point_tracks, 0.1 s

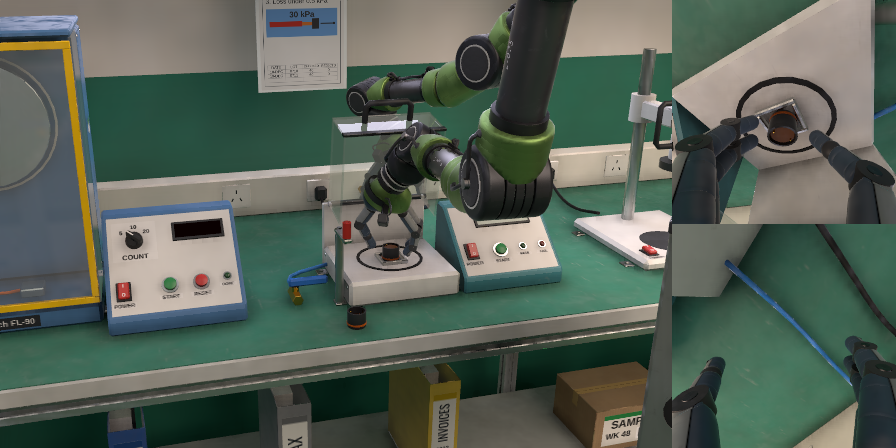R 133 -60 1745, 0 94 34, -87 -17 47, 126, tips 0 -75 146, 12 74 147, -12 74 147. L 105 38 1500, 8 79 61, -97 -9 24, 55, tips 0 36 145, 12 -35 147, -12 -36 147. Camera 636, 0 -94 -34
0: (394.8, 145.1, 1.704)
1: (423.1, 201.5, 1.711)
2: (365.1, 191.7, 1.780)
3: (0.000, -0.075, 0.146)
4: (0.012, 0.074, 0.147)
5: (-0.012, 0.074, 0.147)
10: (386.2, 192.6, 1.427)
11: (370.1, 240.8, 1.509)
12: (407.7, 244.4, 1.491)
13: (0.000, 0.036, 0.145)
14: (0.012, -0.035, 0.147)
15: (-0.012, -0.036, 0.147)

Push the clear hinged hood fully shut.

0: (394.8, 145.1, 1.704)
1: (423.1, 201.5, 1.711)
2: (365.2, 191.7, 1.780)
10: (387.9, 183.8, 1.412)
11: (371.3, 233.0, 1.494)
12: (409.8, 236.5, 1.476)
13: (0.000, 0.037, 0.145)
14: (0.012, -0.036, 0.147)
